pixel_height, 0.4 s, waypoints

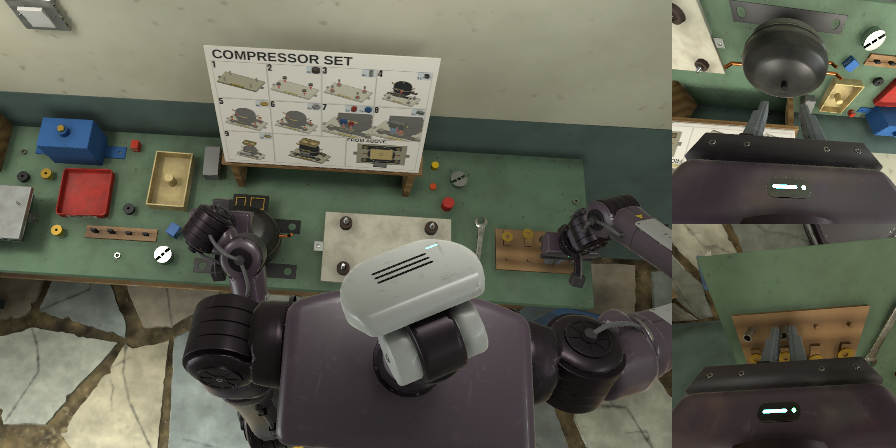R 499 1306 358, 0 100 0, -100 0 6, 12. L -209 1128 393, 2 91 41, -100 0 6, 44. Base. Camera 1339, 0 95 32, 100 0 0

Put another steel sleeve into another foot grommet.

R553256044500500500497 L231218211500500500500 B500500500
